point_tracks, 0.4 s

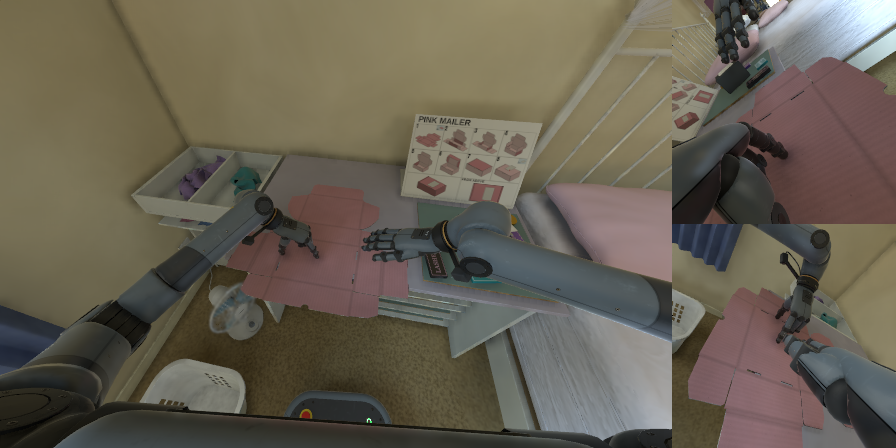R 164 104 565, 0 67 74, -85 -39 36, 28, tips 58 103 74, 33 143 96, 6 153 101, -22 144 97. L -112 89 710, 3 67 75, -100 1 3, 66, tips 17 11 122, 28 -98 125, 6 -44 75, -13 -40 66. Base. Head 3 48. Camera 1363, 0 -67 -74
0: (412.0, 233.9, 0.476)
1: (409.3, 268.5, 0.556)
2: (391.0, 259.8, 0.573)
3: (0.058, 0.103, 0.074)
4: (0.033, 0.143, 0.096)
5: (0.006, 0.153, 0.101)
6: (-0.022, 0.144, 0.097)
10: (293.5, 226.2, 0.620)
11: (286.3, 251.1, 0.711)
12: (313.3, 251.0, 0.708)
13: (0.017, 0.011, 0.122)
14: (0.028, -0.098, 0.125)
15: (0.006, -0.044, 0.075)
16: (-0.013, -0.040, 0.066)
base: (0.000, 0.000, 0.000)
head: (0.052, 0.839)

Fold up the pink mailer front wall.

0: (412.0, 233.6, 0.476)
1: (409.1, 268.3, 0.557)
2: (390.9, 259.6, 0.574)
3: (0.059, 0.103, 0.074)
4: (0.034, 0.143, 0.097)
5: (0.006, 0.153, 0.102)
10: (293.7, 227.6, 0.624)
11: (288.5, 252.2, 0.714)
12: (310.7, 252.2, 0.712)
13: (0.017, 0.008, 0.122)
14: (0.028, -0.091, 0.127)
16: (-0.013, -0.040, 0.067)
head: (0.055, 0.838)
